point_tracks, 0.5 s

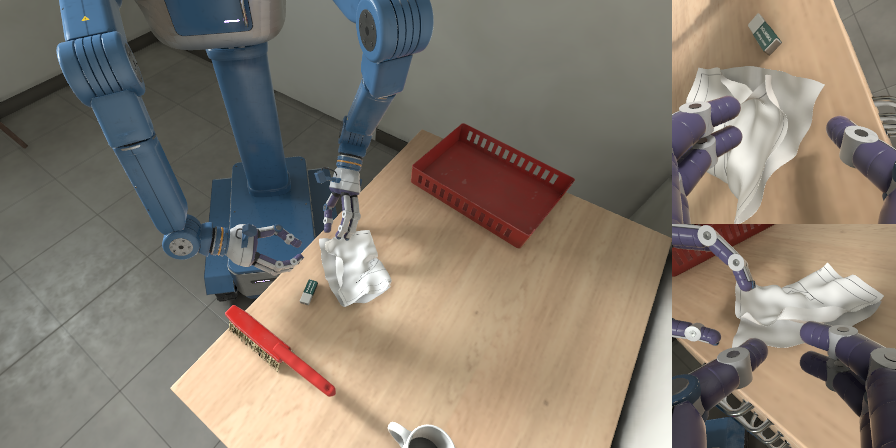R -93 61 850, 92 15 37, 6 86 -50, 22, tips 0 -20 146, 12 19 147, -12 19 146. L -1 14 918, -20 98 9, -49 -17 86, 59, tips 0 38 145, 12 -37 146, -12 -37 147. Camera 799, -2 -61 -80
0: (239.3, 243.1, 0.806)
1: (293.5, 242.0, 0.861)
2: (293.6, 258.8, 0.840)
3: (0.000, -0.020, 0.146)
4: (0.012, 0.019, 0.147)
5: (-0.012, 0.019, 0.146)
10: (344.8, 179.7, 0.907)
11: (327.1, 225.8, 0.951)
12: (343.0, 231.9, 0.884)
13: (0.000, 0.038, 0.145)
14: (0.012, -0.037, 0.146)
15: (-0.012, -0.037, 0.147)

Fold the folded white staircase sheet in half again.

0: (239.4, 243.2, 0.806)
1: (293.6, 242.0, 0.861)
2: (293.7, 258.9, 0.840)
3: (0.000, -0.021, 0.146)
4: (0.012, 0.018, 0.147)
10: (342.6, 189.9, 0.915)
11: (325.8, 235.5, 0.959)
12: (339.7, 241.7, 0.889)
13: (0.000, 0.039, 0.145)
15: (-0.012, -0.038, 0.147)
